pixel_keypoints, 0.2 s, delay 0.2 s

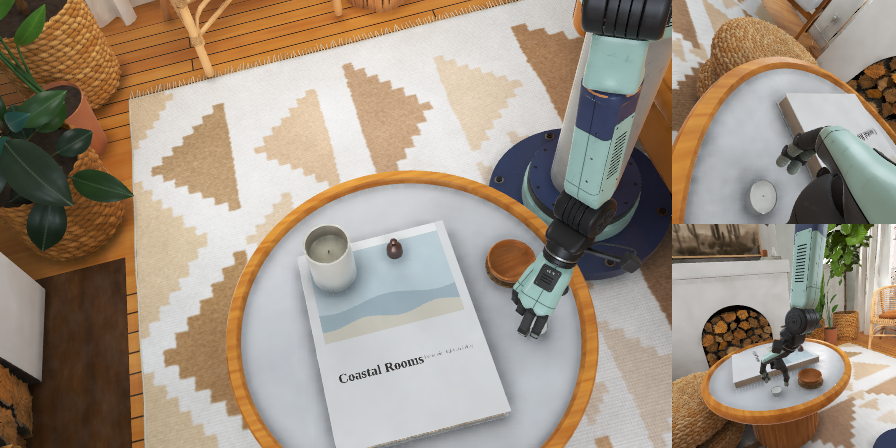R 378 170 1181, 13 52 85, -61 71 -34, 61, tips 15 6 124, 24 81 126, 7 82 125, -10 40 66, -21 39 59. Camera 1581, -13 -52 -85

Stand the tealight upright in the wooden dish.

R711596505711616503691659505t500508500i500497500m500498500r500500499l500500500
